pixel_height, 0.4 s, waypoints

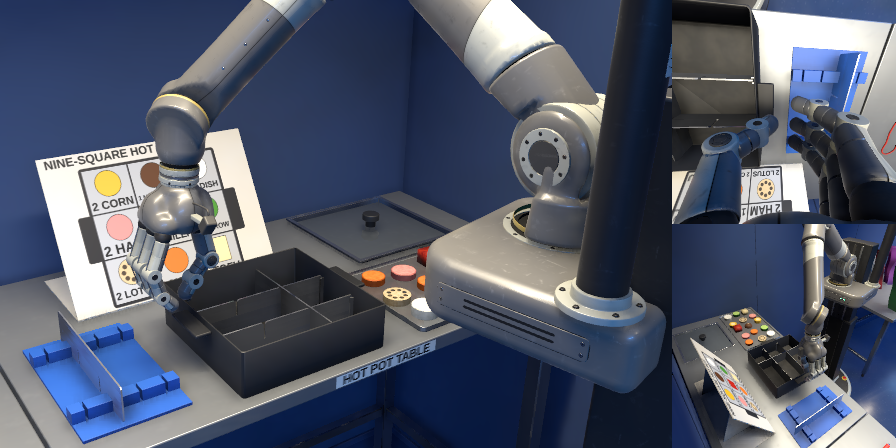R -240 581 1115, -8 99 -7, -81 -10 -58, 14, tips 0 -20 176, 30 17 178, 0 18 178, -30 18 179. Base. Camera 725, 1 38 92, 100 -3 0

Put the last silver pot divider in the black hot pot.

R095315134500499501501t500501500i500500500m500500500r500501500
